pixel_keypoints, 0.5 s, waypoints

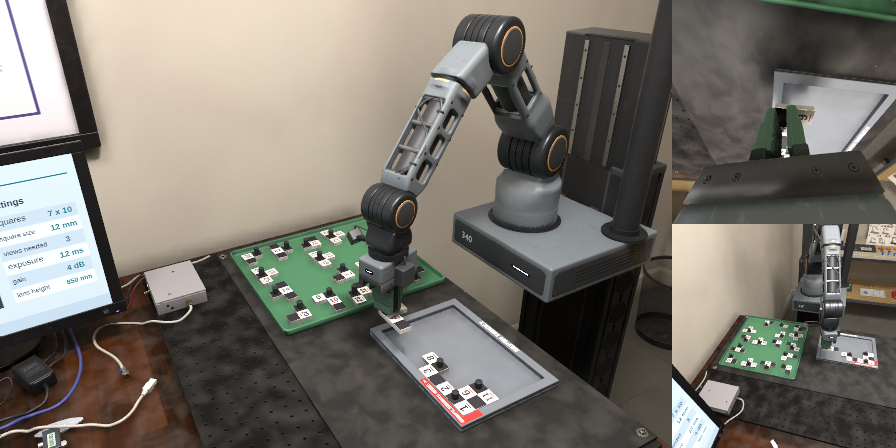R 93 142 987, 3 90 44, 72 -33 61, 11. Base. Camera 1441, -4 -89 -45

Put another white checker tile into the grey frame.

R568561479563652484571644477 B500500500
